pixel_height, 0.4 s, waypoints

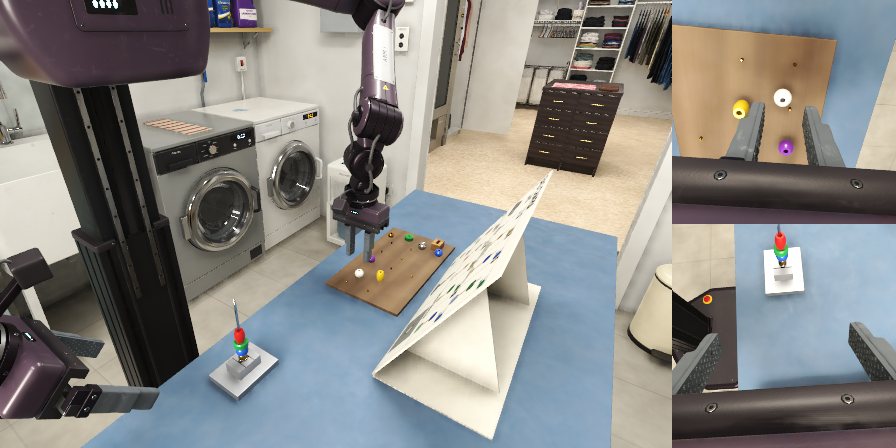R -250 348 299, 39 74 55, 81 0 -58, 110. L 52 436 695, -1 100 0, -81 -1 59, 33. Base. Camera 510, 0 47 88, 100 0 0

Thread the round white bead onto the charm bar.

R114371161 L359270022500500500500 B500500500
